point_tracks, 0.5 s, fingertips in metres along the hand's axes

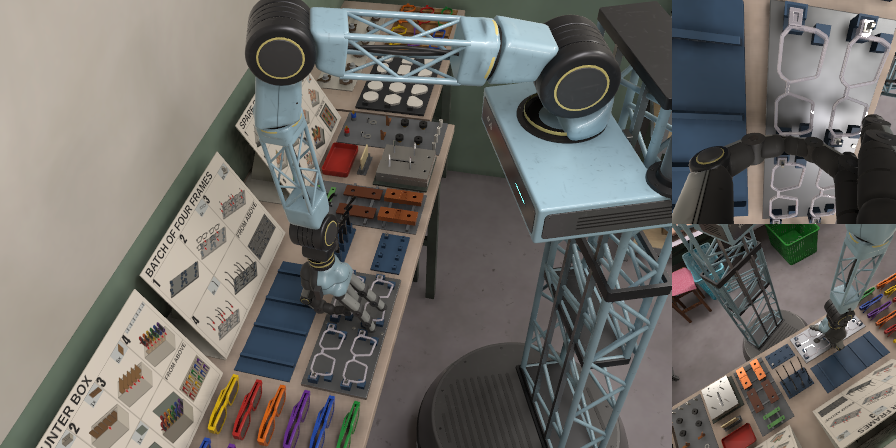R -2 209 1711, 16 71 68, 96 6 -29, 0, tips 0 -11 157, 30 108 170, 0 8 159, -30 95 176. Camera 1390, -7 -70 -71
0: (325.5, 277.5, 1.630)
1: (330.0, 310.4, 1.714)
2: (338.0, 311.2, 1.709)
3 thumb: (0.000, -0.011, 0.157)
4 index: (0.030, 0.108, 0.170)
5 middle: (0.000, 0.008, 0.159)
6 ring: (-0.030, 0.095, 0.176)

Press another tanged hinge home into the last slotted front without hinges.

0: (325.5, 278.1, 1.631)
1: (330.1, 311.0, 1.716)
2: (338.1, 311.8, 1.710)
3 thumb: (0.000, -0.007, 0.155)
4 index: (0.030, 0.109, 0.170)
5 middle: (0.000, 0.000, 0.154)
